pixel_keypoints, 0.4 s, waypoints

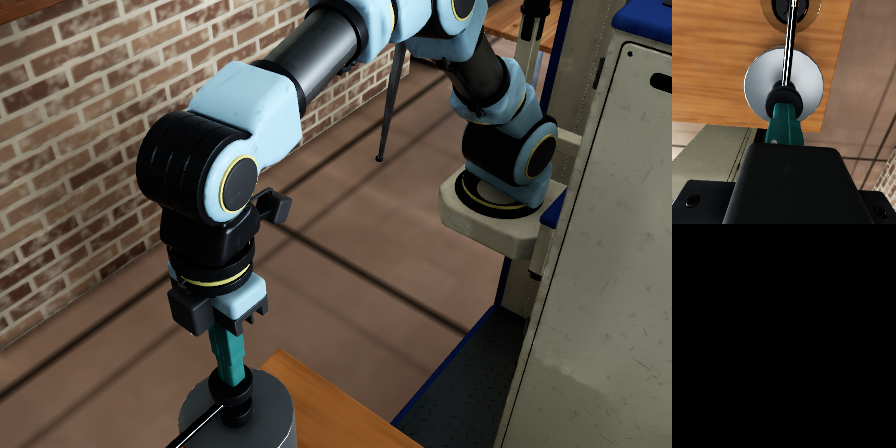R -101 141 664, 0 75 66, -77 -42 47, 0. Camera 820, 0 -75 -67

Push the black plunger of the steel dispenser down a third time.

R381596507404731506387712509
